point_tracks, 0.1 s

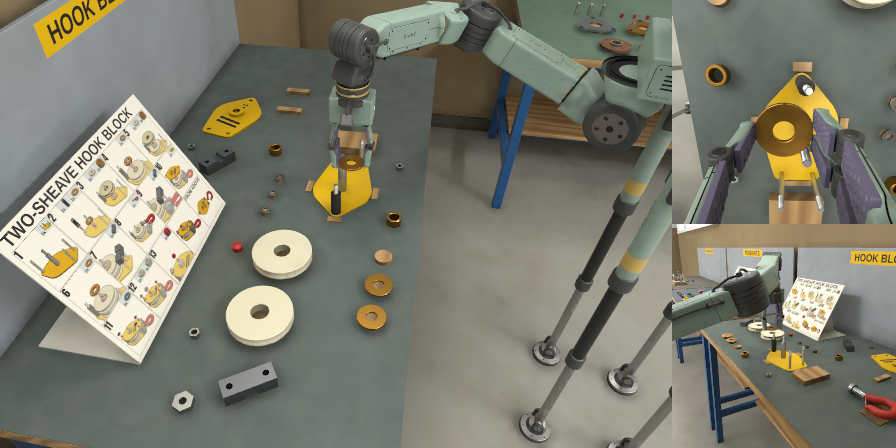R 32 -140 1065, 1 73 68, -98 -11 13, 52. Base. Camera 1603, 0 -73 -68
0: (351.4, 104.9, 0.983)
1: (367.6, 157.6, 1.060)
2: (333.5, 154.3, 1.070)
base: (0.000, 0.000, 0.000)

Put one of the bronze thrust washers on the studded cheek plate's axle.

0: (344.6, 90.9, 1.005)
1: (357.6, 143.1, 1.083)
2: (330.6, 140.5, 1.091)
